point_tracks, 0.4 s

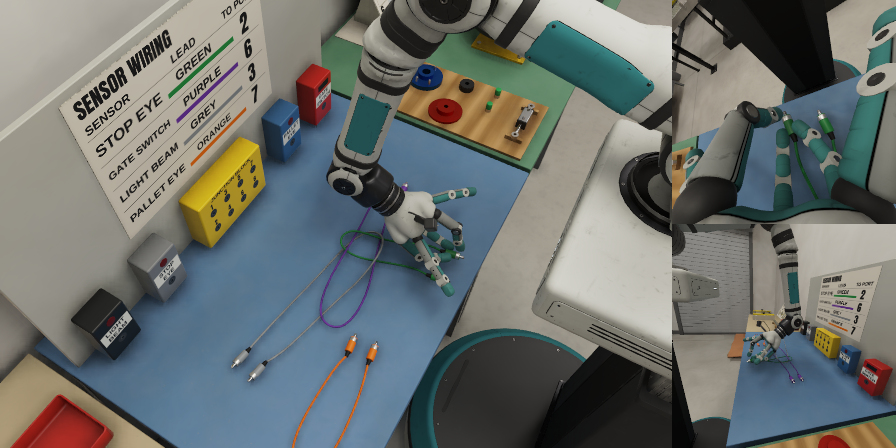R 215 45 1067, 76 54 36, -58 31 75, 19, tips 0 -16 146, 113 -37 129, 12 14 147, -12 13 148, -112 -37 129. Base. Camera 958, -1 -58 -82
0: (404.5, 211.6, 1.024)
1: (458.0, 244.1, 1.052)
2: (442.9, 249.7, 1.082)
3: (0.000, -0.016, 0.146)
4: (0.113, -0.037, 0.129)
5: (0.012, 0.014, 0.147)
6: (-0.012, 0.013, 0.148)
7: (-0.112, -0.037, 0.129)
base: (0.000, 0.000, 0.000)

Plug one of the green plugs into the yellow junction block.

0: (400.4, 207.9, 1.004)
1: (452.7, 237.1, 1.045)
2: (443.5, 241.4, 1.062)
5: (0.001, 0.010, 0.143)
6: (-0.001, 0.010, 0.143)
7: (-0.113, -0.037, 0.129)
